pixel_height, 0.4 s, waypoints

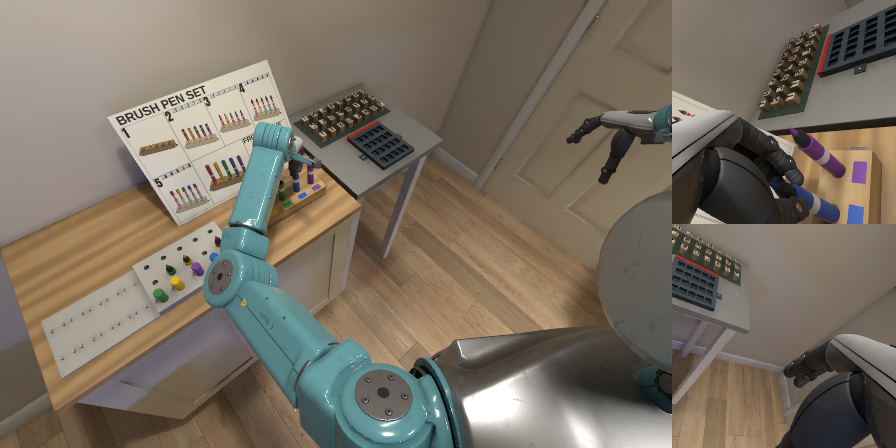R 557 440 492, 0 100 0, -10 0 99, 96, tips 15 -12 123, 21 106 124, 4 106 125. L -72 623 593, 1 100 2, -7 3 -100, 10, tips 16 -34 124, 24 -58 125, 6 -60 125. Base. Camera 742, 5 82 56, 100 -6 0

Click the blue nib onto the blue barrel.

R588156302 L294169124500500500490t501490498i499506499m500505498 B500500500
